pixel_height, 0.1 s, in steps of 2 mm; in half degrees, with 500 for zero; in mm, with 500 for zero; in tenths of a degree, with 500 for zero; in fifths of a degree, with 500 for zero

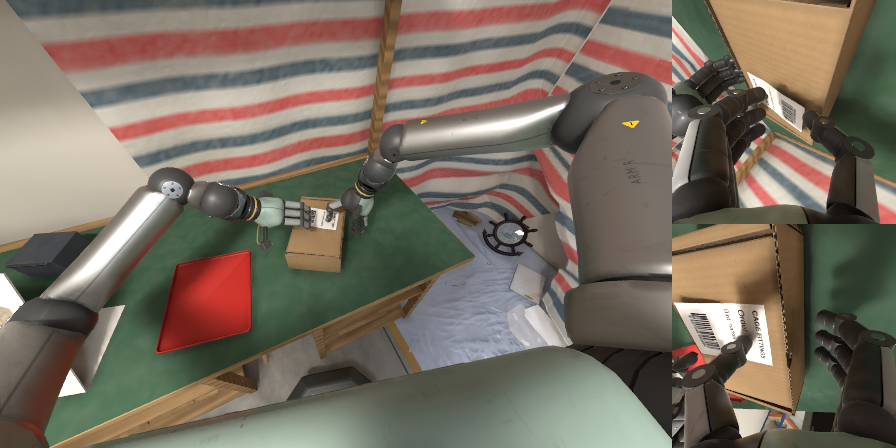R 21 540 457, -35 93 5, 93 36 -11, 69, tips 0 -45 145, 23 42 147, 0 42 147, -23 43 147. L -107 495 425, 61 71 36, -79 56 24, 40, tips 0 30 145, 23 -28 147, 0 -28 147, -23 -28 147. Base. Head -10 50. Camera 1353, 0 77 64, 100 0 0

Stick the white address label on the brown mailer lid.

R342223404499500498498t500503500i500500500m500500500r500500500 L297222429500500500501t500500500i500499500m500499500r500500500 B500500500
